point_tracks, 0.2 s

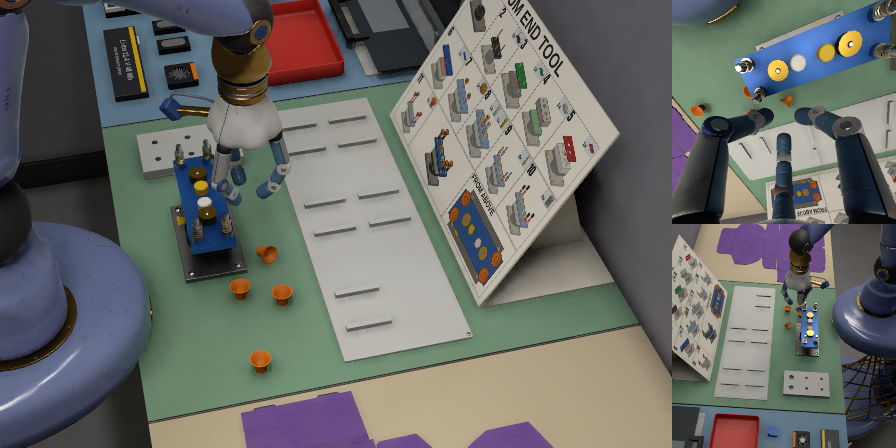R -116 -48 1442, -3 73 68, 58 -54 61, 27, tips 0 -22 147, 19 11 147, -18 11 147. Base. Camera 1092, 0 -73 -69
0: (242.6, 110.7, 1.360)
1: (233.3, 194.9, 1.428)
2: (256.3, 175.9, 1.456)
3: (0.000, -0.022, 0.147)
4: (0.019, 0.011, 0.147)
5: (-0.018, 0.011, 0.147)
base: (0.000, 0.000, 0.000)

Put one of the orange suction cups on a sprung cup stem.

0: (245.6, 112.4, 1.366)
1: (233.7, 194.7, 1.436)
2: (260.7, 178.3, 1.461)
3: (0.000, -0.021, 0.147)
4: (0.019, 0.011, 0.146)
